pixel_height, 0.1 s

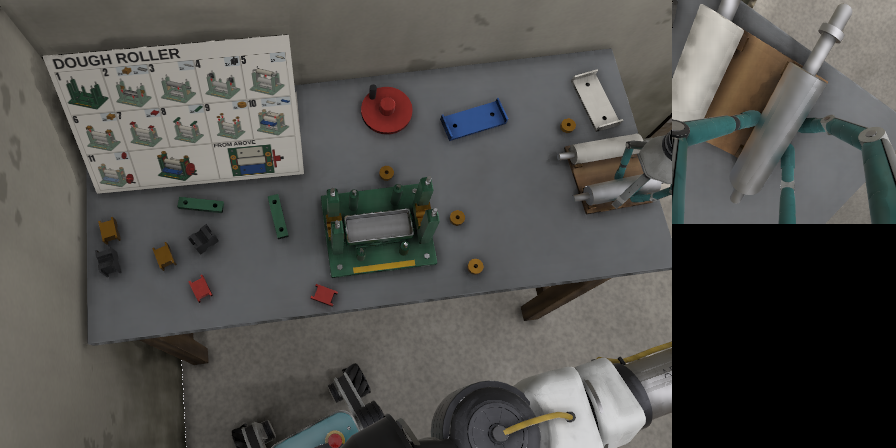R 563 1139 441, 0 100 -1, 18 0 -98, 36, tips 0 -33 200, 15 12 200, -14 13 200. Base. Camera 1179, 0 95 31, 100 0 0

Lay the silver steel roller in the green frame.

R619185089500500500485t500521495i491482494m505492498 B500500500
